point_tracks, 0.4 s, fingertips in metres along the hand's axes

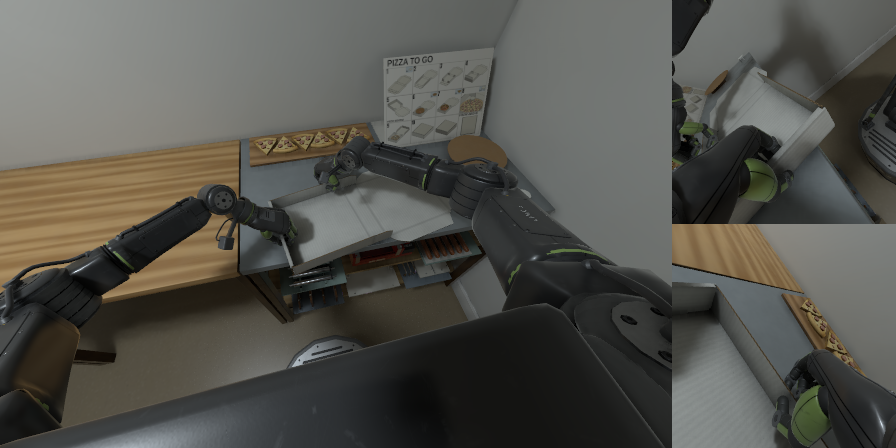R -33 -123 784, 1 55 84, -73 -57 38, 0, tips 18 37 106, 19 54 107, 6 44 70, -10 40 62, -21 40 56. L -159 53 675, -1 56 83, -99 13 -10, 4, tips 16 -45 122, 20 -65 124, 5 -62 124, -12 -60 121, -27 -64 109. Base. Head -13 56. Camera 1432, 0 -55 -83
0: (323.8, 159.0, 0.684)
1: (327.5, 188.2, 0.780)
2: (323.3, 185.2, 0.788)
3 thumb: (0.018, 0.037, 0.106)
4 index: (0.019, 0.054, 0.107)
5 middle: (0.006, 0.044, 0.070)
6 ring: (-0.010, 0.040, 0.062)
7 little: (-0.021, 0.040, 0.056)
10: (271.6, 217.5, 0.576)
11: (276.2, 241.9, 0.674)
12: (284.5, 240.8, 0.677)
13 thumb: (0.016, -0.045, 0.122)
14 index: (0.020, -0.065, 0.124)
15 middle: (0.005, -0.062, 0.124)
16 ring: (-0.012, -0.060, 0.121)
17 little: (-0.027, -0.064, 0.109)
base: (0.000, 0.000, 0.000)
head: (-0.226, 0.984)

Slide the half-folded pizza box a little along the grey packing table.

0: (319.1, 164.6, 0.669)
1: (323.2, 193.9, 0.765)
2: (319.4, 190.5, 0.773)
3 thumb: (0.019, 0.051, 0.098)
4 index: (0.022, 0.042, 0.099)
5 middle: (0.006, 0.044, 0.065)
6 ring: (-0.010, 0.041, 0.057)
7 little: (-0.021, 0.041, 0.053)
10: (257.6, 221.6, 0.570)
11: (264.9, 245.5, 0.669)
12: (271.9, 244.7, 0.671)
13 thumb: (0.011, -0.059, 0.116)
14 index: (0.020, -0.048, 0.118)
15 middle: (0.005, -0.059, 0.123)
base: (0.000, 0.000, 0.001)
